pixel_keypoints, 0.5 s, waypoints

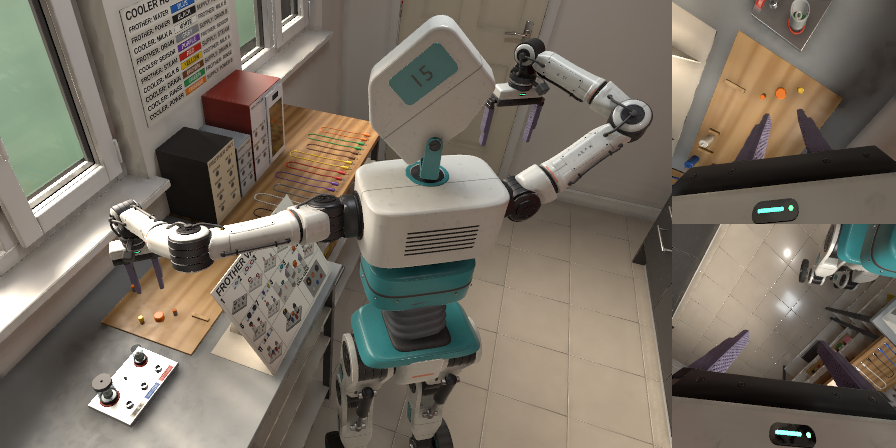R 497 -251 1453, -3 76 65, -98 10 -16, 128. L -519 172 1376, -2 76 65, -95 19 -26, 49. Base. Camera 1156, 3 -76 -65

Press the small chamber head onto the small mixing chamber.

R677316500 L332490610331532614349537594
